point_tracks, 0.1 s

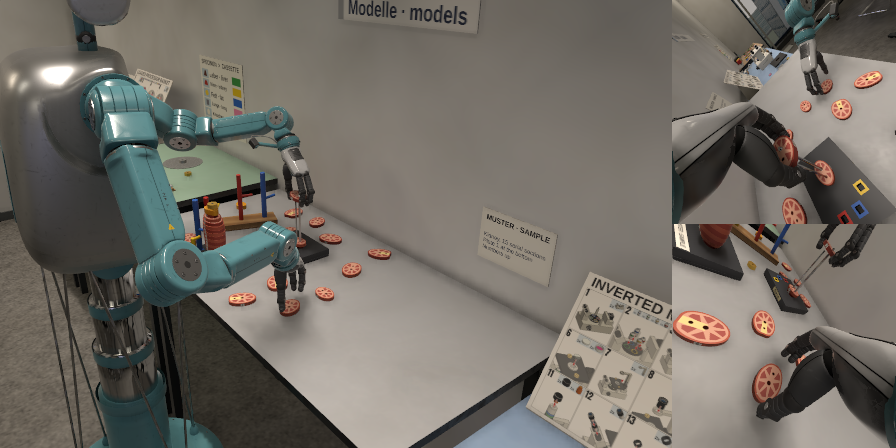R -111 171 1364, -1 91 41, 28 -39 88, 80, tips 15 -1 125, 22 94 126, 4 94 126. L -107 -70 1570, 0 92 39, -58 -32 75, 51, tips 16 -13 125, 21 -78 125, 5 -80 125. Base. Camera 750, 0 -91 -41
0: (287.1, 249.7, 1.315)
1: (280.9, 305.4, 1.320)
2: (295.7, 284.6, 1.407)
3: (0.015, -0.001, 0.125)
4: (0.022, 0.094, 0.126)
5: (0.004, 0.094, 0.126)
10: (294.8, 155.4, 1.523)
11: (289.5, 194.0, 1.597)
12: (303.0, 201.3, 1.544)
13: (0.016, -0.013, 0.125)
14: (0.021, -0.078, 0.125)
15: (0.005, -0.080, 0.125)
base: (0.000, 0.000, 0.000)

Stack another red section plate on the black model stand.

0: (287.2, 249.7, 1.315)
1: (280.9, 305.3, 1.320)
2: (295.7, 284.5, 1.407)
3: (0.015, 0.000, 0.125)
10: (294.8, 161.8, 1.530)
11: (290.5, 200.4, 1.600)
12: (301.9, 206.8, 1.555)
13: (0.016, -0.020, 0.124)
14: (0.020, -0.072, 0.125)
15: (0.004, -0.076, 0.125)
